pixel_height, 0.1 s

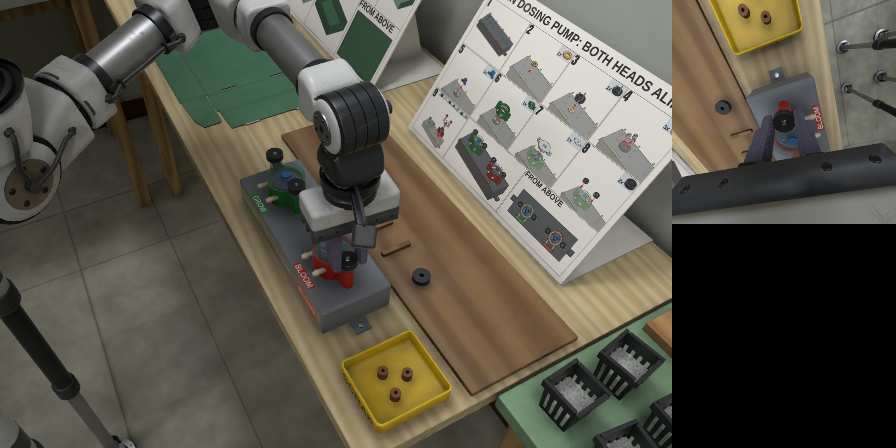R 17 597 494, 0 100 0, -92 0 -38, 26. Base. Camera 706, 0 73 68, 100 0 0

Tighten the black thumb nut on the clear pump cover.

R347256107500548500474 B500500500
